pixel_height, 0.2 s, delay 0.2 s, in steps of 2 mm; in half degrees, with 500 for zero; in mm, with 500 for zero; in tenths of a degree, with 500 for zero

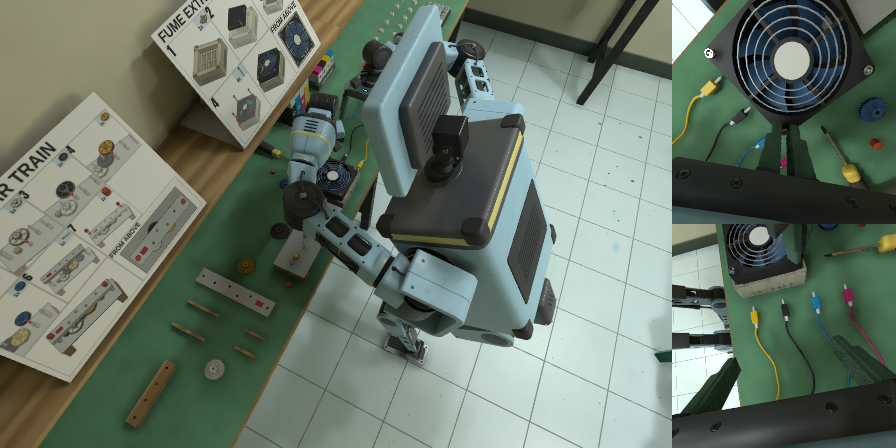R 74 988 918, -23 86 -45, -90 -1 44, 110. L -34 1014 804, 0 100 0, -98 0 -20, 8. Base. Camera 1892, 0 88 48, 100 0 0

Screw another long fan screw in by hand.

R358121452 L324154439500500500504 B500500500
